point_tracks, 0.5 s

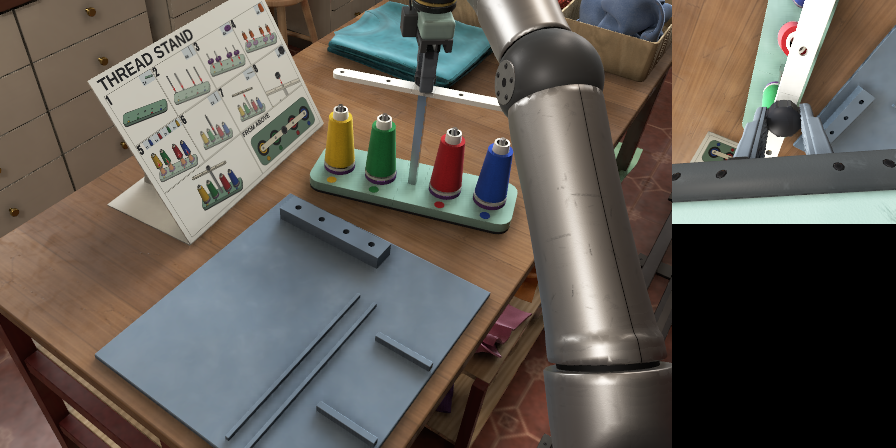R 141 -232 1021, -2 73 68, 4 68 -73, 31. Base. Camera 762, 1 -73 -68
0: (432.9, 4.6, 0.939)
1: (421.5, 69.1, 1.039)
2: (426.0, 85.5, 1.002)
base: (0.000, 0.000, 0.000)

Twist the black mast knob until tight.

0: (433.1, 4.5, 0.939)
1: (433.5, 73.8, 1.029)
2: (413.9, 80.8, 1.012)
